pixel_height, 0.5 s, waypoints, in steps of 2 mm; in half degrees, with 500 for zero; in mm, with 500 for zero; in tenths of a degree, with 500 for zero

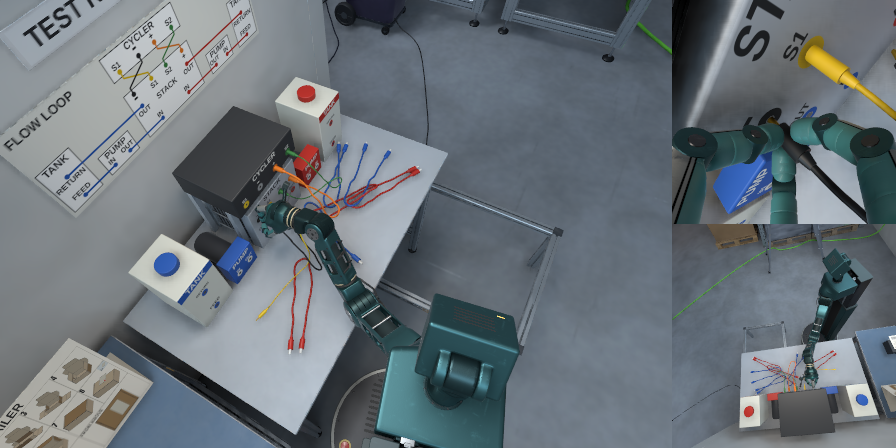R -290 1077 645, -60 74 32, 64 68 -37, 8, tips 0 -9 148, 13 7 151, -12 7 151. Base. Camera 2055, -6 86 50, 100 6 0

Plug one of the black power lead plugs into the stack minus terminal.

R264220489502500503498t500502499i471493482m529493481 B500500500
